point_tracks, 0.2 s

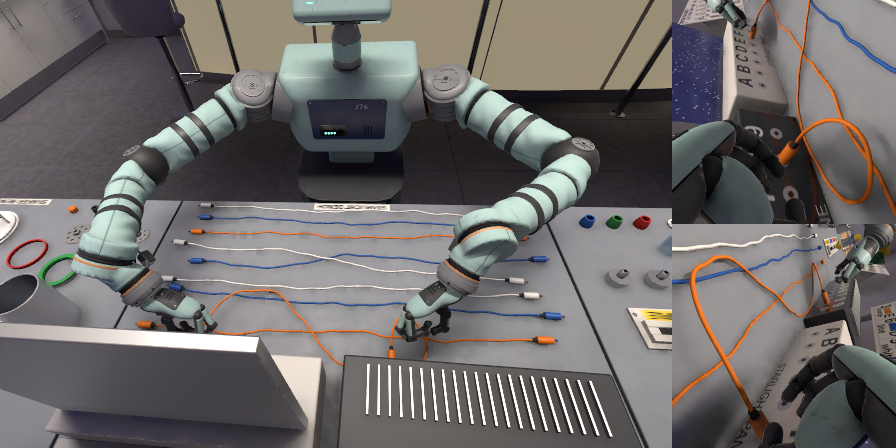R -257 206 595, 1 89 45, 99 4 -11, 12, tips 14 22 90, 15 57 92, 6 36 59. L 152 196 565, 15 90 40, 97 -22 12, 12, tips 14 -22 91, 14 -57 92, 5 -37 63. Base. Camera 634, -6 -65 -75
0: (176.8, 283.4, 0.540)
1: (183.4, 336.6, 0.596)
2: (200.3, 338.1, 0.593)
3: (0.014, 0.022, 0.090)
4: (0.015, 0.057, 0.092)
5: (0.006, 0.036, 0.059)
10: (420.6, 278.9, 0.517)
11: (432.7, 335.0, 0.567)
12: (415.0, 339.9, 0.563)
13: (0.014, -0.022, 0.091)
14: (0.014, -0.057, 0.092)
15: (0.005, -0.037, 0.063)
base: (0.000, 0.000, 0.000)

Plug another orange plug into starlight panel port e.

0: (176.9, 278.4, 0.543)
1: (182.2, 331.0, 0.600)
2: (198.5, 333.6, 0.595)
3: (0.015, 0.022, 0.090)
5: (0.006, 0.037, 0.062)
10: (426.6, 277.4, 0.516)
11: (440.1, 332.1, 0.568)
12: (423.4, 338.5, 0.563)
14: (0.014, -0.057, 0.091)
